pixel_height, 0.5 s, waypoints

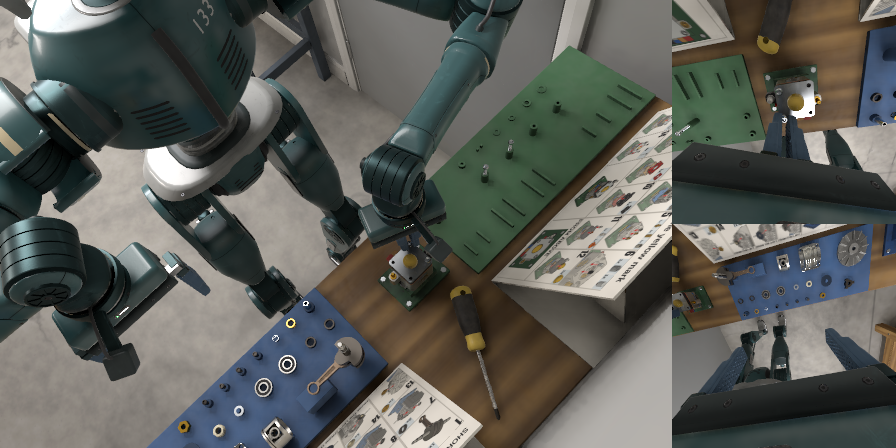R -333 590 162, 0 100 0, -74 0 -67, 110. L -49 791 323, 0 100 0, -94 0 -34, 7. Base. Camera 888, -18 89 41, 98 20 0

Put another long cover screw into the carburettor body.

R161319297500500500500 L408240093501499501514 B500500500
